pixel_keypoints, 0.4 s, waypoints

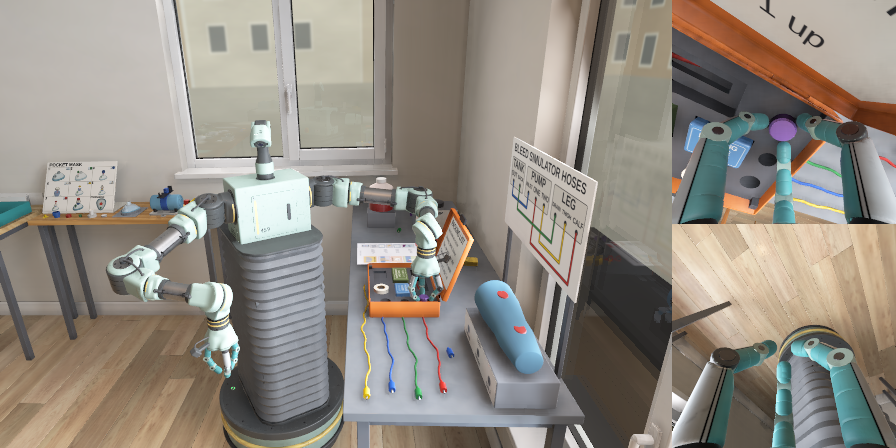R -321 421 1302, 3 94 35, -46 -30 84, 21, tips 0 -18 147, 16 9 147, -16 10 147. L 295 240 1508, 3 93 36, 84 17 -51, 37, tips 0 25 146, 23 -15 146, -22 -13 146. Base. Camera 828, -3 -93 -35

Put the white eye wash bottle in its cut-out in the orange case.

R384662500391722497387708503t500500500i500500500m500500500 L588539496592590497579585494t500500500i499502500m500500500 B500500500
